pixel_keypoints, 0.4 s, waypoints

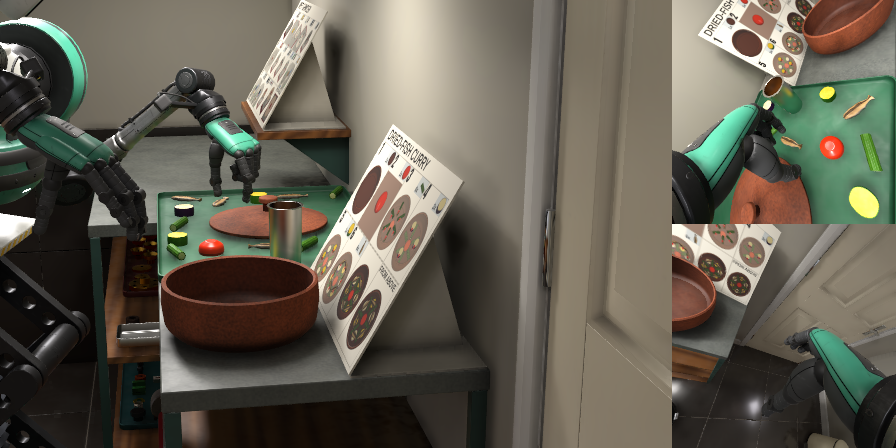R -288 2 1243, 1 96 27, 100 2 -9, 96, tips 15 -12 123, 21 106 124, 4 106 125, -13 107 122, -28 104 102. L -190 -57 1966, 0 96 27, -78 -16 61, 39, tips 15 -8 125, 16 -80 125, 6 -44 73, -10 -40 66, -21 -39 59. Base. Camera 582, 0 -96 -27

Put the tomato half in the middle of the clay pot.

R246349500t500500500i500500500 L382383499373473501394483497t500499500i499495500m500500502r499500501l500500501 B500500500
